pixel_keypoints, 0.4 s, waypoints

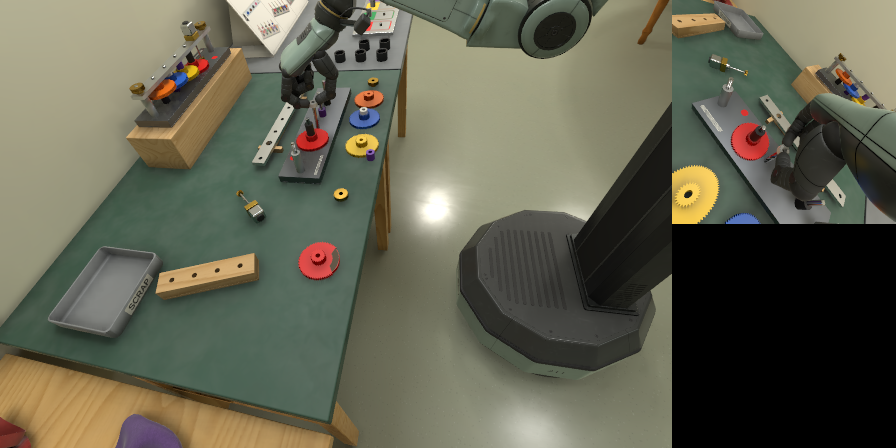R -51 -261 742, 15 61 78, -98 21 3, 3, tips 22 39 128, 24 70 130, 8 53 78, -13 51 69. Base. Camera 1310, -15 -61 -78

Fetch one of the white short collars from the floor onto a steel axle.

R464241504479321504472323504t500504499i500496498m500500501r500500500 B500500500
